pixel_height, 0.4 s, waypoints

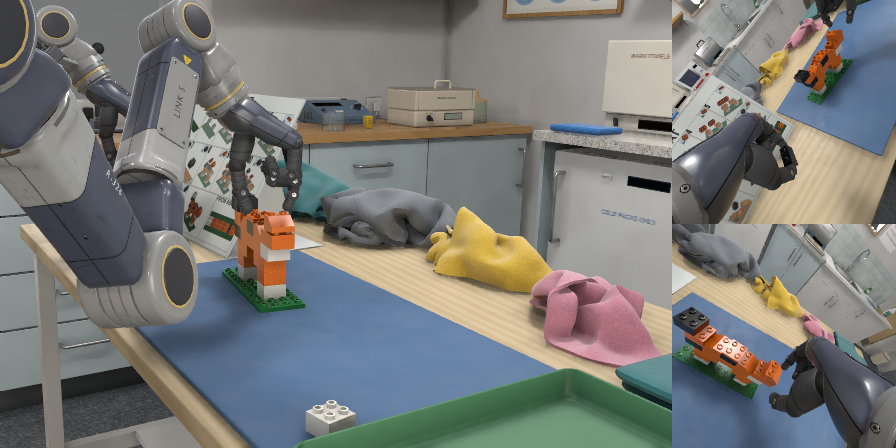R -84 184 955, 0 100 1, 92 0 39, 25, tips 15 19 125, 15 74 126, 6 43 74, -10 40 66, -21 39 59. L -329 177 1220, 1 100 0, -100 1 -1, 15, tips 14 -26 125, 15 -68 126, 7 -45 62, -10 -43 56, -22 -42 51. Base. Camera 338, 0 22 98, 100 -2 0

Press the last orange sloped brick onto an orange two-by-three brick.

R263202154500500500501t500500500i500500500m500500500r500500499l500500500 L130163161500500500485t501490498i501510498m500500500r500500500l500500500 B500500500
